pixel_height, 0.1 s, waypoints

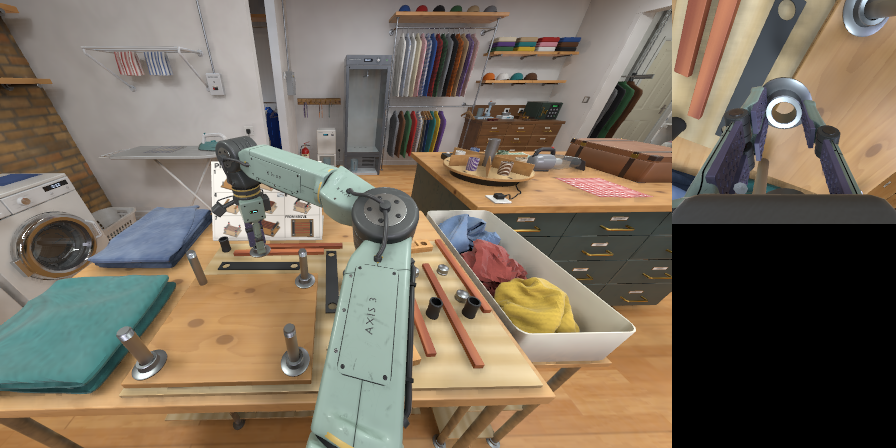R -215 374 504, 0 100 0, 50 0 -87, 32. Base. Camera 510, 0 52 85, 100 0 0

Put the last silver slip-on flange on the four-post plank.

R258242137500500500468 B500500500
